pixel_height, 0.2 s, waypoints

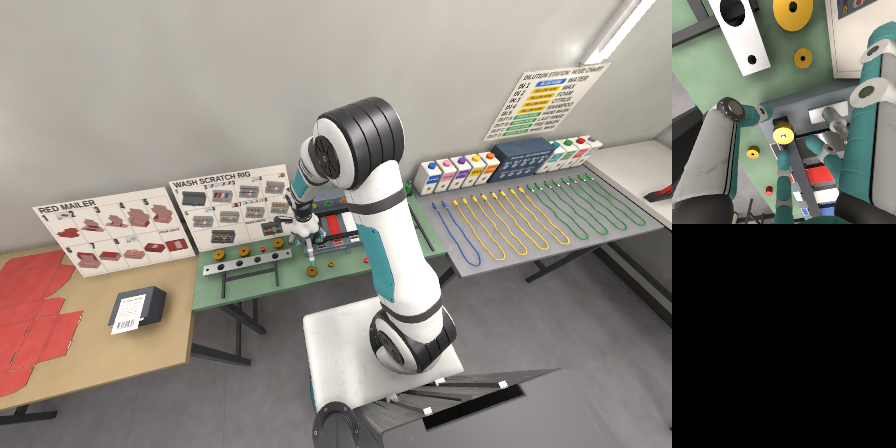R -110 760 467, 0 100 -1, 85 1 53, 56, tips 0 -35 146, 113 -37 129, 21 30 146, -21 30 146, -111 -36 131. Base. Head -14 54. Camera 837, 0 81 58, 100 0 0

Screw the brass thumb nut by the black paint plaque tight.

R307238077500500500492t500505500i500500500m498496500r503496500l498499498 B500500500
